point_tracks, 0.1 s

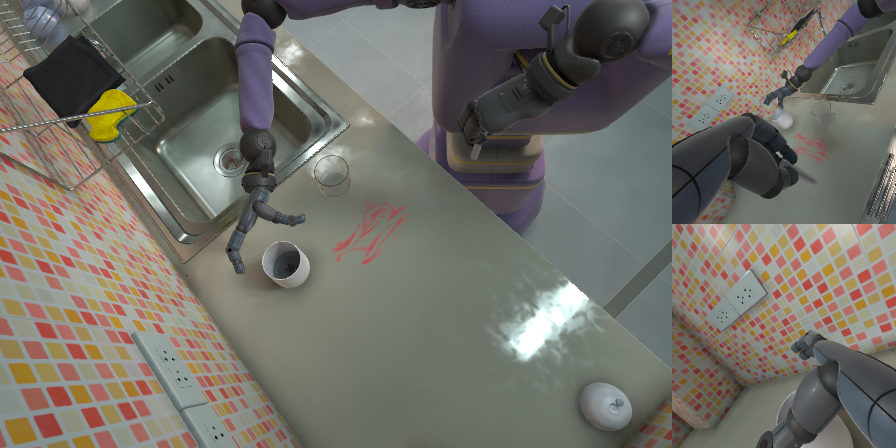R -113 44 748, 64 76 -8, -77 63 -11, 83, tips 17 -31 90, 26 113 92, 7 113 92. L 227 -142 624, 12 32 94, 95 -32 -1, 2, tips 17 -30 105, 26 -47 106, 7 -48 106. Camera 846, -13 -32 -94
0: (233.1, 197.3, 0.758)
1: (295.3, 229.2, 0.754)
2: (251.5, 264.8, 0.742)
3: (0.017, -0.031, 0.090)
4: (0.026, 0.113, 0.092)
5: (0.007, 0.113, 0.092)
10: (504.3, 78.7, 0.511)
11: (489.8, 127.8, 0.624)
12: (476.4, 132.4, 0.624)
13: (0.017, -0.030, 0.105)
14: (0.026, -0.047, 0.106)
15: (0.007, -0.048, 0.106)

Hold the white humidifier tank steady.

0: (230.7, 198.3, 0.757)
1: (292.6, 230.8, 0.754)
2: (248.5, 266.0, 0.743)
10: (505.9, 77.5, 0.510)
11: (490.6, 127.1, 0.622)
12: (478.1, 131.3, 0.622)
13: (0.017, -0.040, 0.102)
14: (0.026, -0.040, 0.102)
15: (0.007, -0.043, 0.105)
